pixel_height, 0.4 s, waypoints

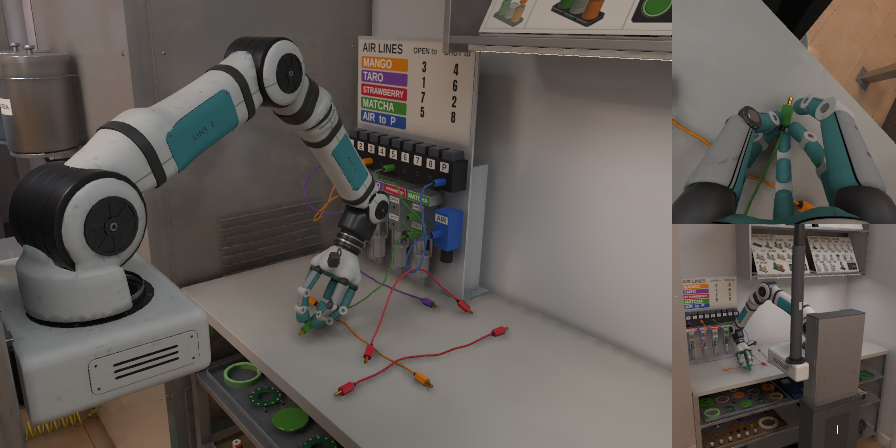R -46 558 1073, -43 82 -38, -44 18 88, 13, tips 0 -14 147, 30 -9 150, 8 11 149, -10 13 147, -13 -4 147. Base. Camera 594, 0 32 95, 100 0 0

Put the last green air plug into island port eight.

R313318036500500500492t500500500i484505498m492488495r500500501l504502499 B500500500
